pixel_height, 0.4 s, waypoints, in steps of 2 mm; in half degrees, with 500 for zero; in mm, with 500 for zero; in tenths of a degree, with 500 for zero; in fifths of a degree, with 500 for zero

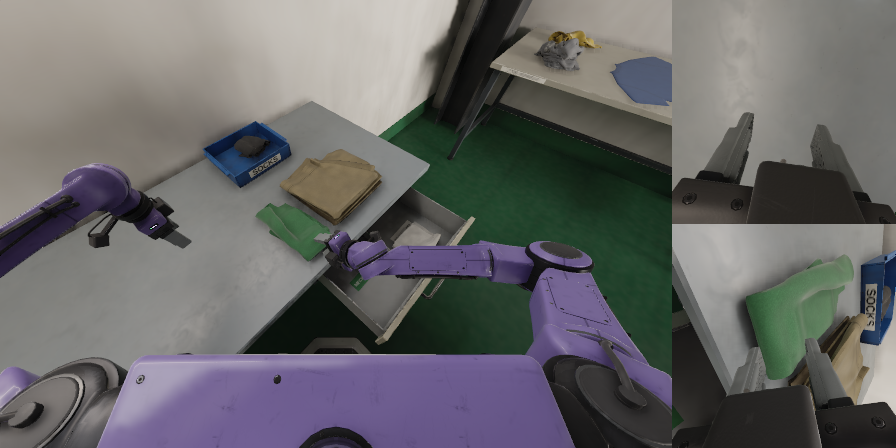R -35 586 304, -56 65 51, -47 -76 46, 43. L -424 520 300, 7 99 8, 73 1 -68, 60. Base. Head 0 57. Camera 1453, 0 84 54, 100 0 0

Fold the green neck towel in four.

R337237450475518494508 L176234466 B500500500
